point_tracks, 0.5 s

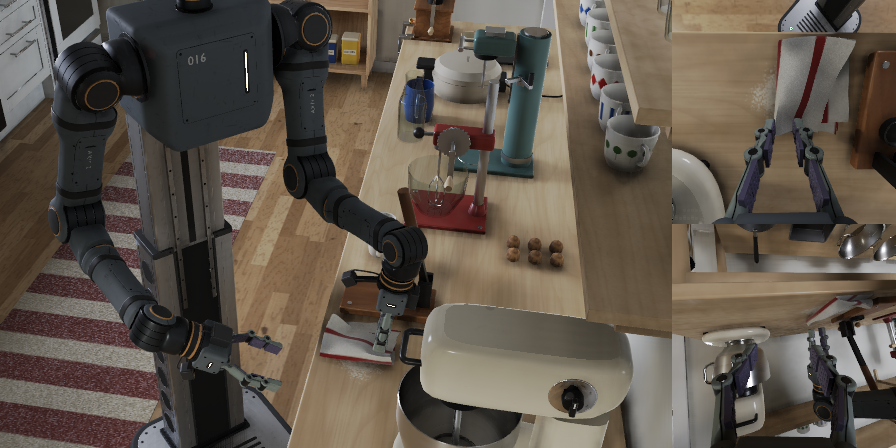R -115 256 1505, 86 34 38, -3 -71 71, 70. L 89 223 1627, -15 80 59, 15 -57 81, 23. Camera 2078, 1 -82 -57
0: (210.6, 345.6, 1.460)
1: (270.8, 385.7, 1.473)
2: (272.2, 344.6, 1.536)
10: (392.3, 291.1, 1.557)
11: (381.5, 329.7, 1.645)
12: (379.2, 344.7, 1.610)

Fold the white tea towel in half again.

0: (210.5, 345.1, 1.460)
1: (270.7, 385.2, 1.474)
2: (272.1, 344.2, 1.537)
10: (382.7, 266.3, 1.608)
11: (380.0, 301.7, 1.705)
12: (376.4, 324.5, 1.649)
